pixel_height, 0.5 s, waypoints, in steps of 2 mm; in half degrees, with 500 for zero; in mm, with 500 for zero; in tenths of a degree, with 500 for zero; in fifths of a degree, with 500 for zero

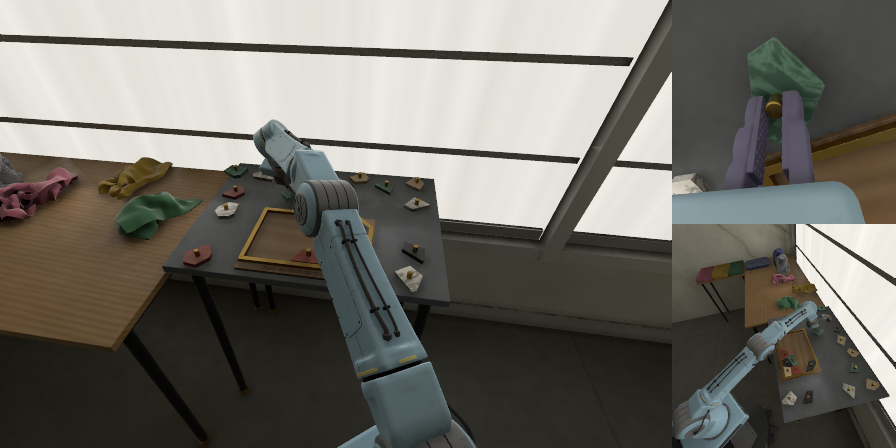R -130 549 834, 13 93 35, 93 1 -37, 12. Base. Head -27 40. Camera 1446, 0 64 77, 100 0 0

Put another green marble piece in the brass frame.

R288193464500535500496 B500500500
